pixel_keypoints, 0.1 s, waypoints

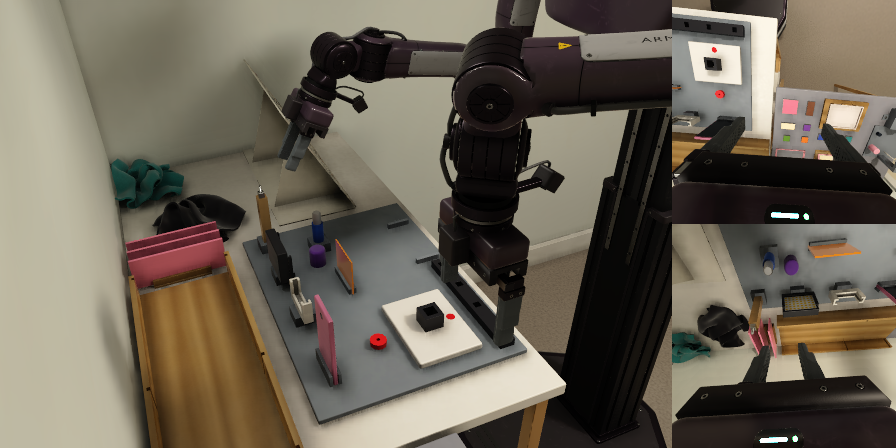R -90 -124 1127, -41 84 36, 35 51 -78, 40. L 166 92 714, 6 82 56, 35 51 -78, 110. Base. Camera 777, -6 -83 -56

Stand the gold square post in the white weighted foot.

R457318521429392520437412521 L646488501669664501611566501 B500501500
